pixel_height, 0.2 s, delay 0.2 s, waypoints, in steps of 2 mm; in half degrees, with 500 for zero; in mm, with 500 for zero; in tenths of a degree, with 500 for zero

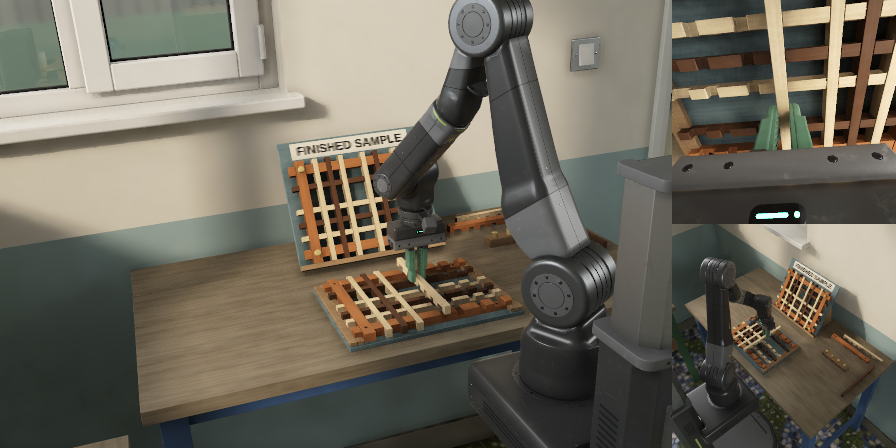R 131 630 1293, 0 100 0, -96 0 -30, 11. Base. Camera 1481, -2 36 93, 100 6 0

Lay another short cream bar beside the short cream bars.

R415276423500500500489 B500500500
